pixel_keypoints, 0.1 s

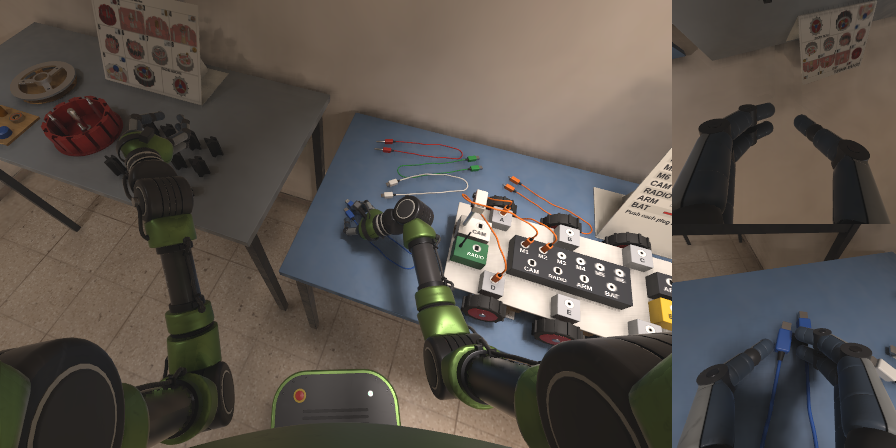R 49 -25 968, -40 -25 88, 66 -74 10, 24, tips 0 -21 145, 12 20 146, -12 21 147. L -358 -222 696, 1 -70 71, -91 -30 -29, 21, tips 0 20 145, 12 -18 146, -12 -19 147. Base. Head -1 60. Camera 1647, 0 -50 -87

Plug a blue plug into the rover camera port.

R534501502508496502520476503t500496501i500500500m500500500 L310390500325340502341349499t500499500i500501500m500500500 B500500500
